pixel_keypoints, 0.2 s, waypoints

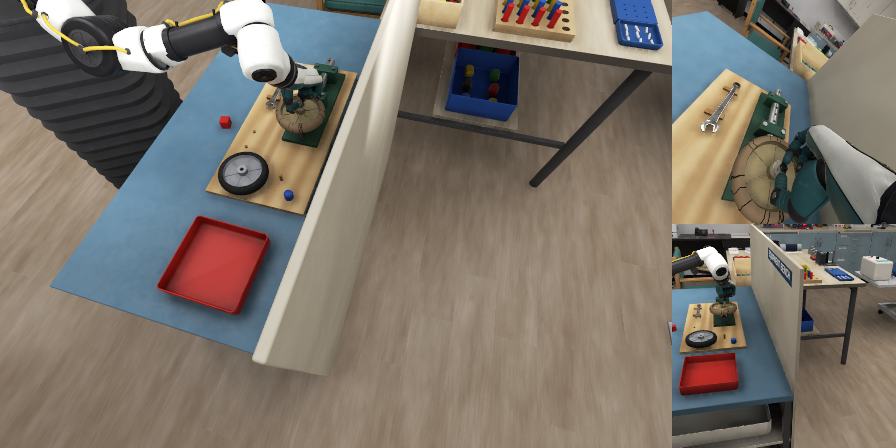R -85 -290 751, 2 46 89, 52 -76 38, 7, tips 18 31 106, 18 61 108, 6 45 63, -10 43 56, -22 41 51. Base. Camera 647, -2 -45 -89

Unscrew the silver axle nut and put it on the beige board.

R457255498459327499470318498t500500500i500501500m500500501r500499501l501499501 B500500500
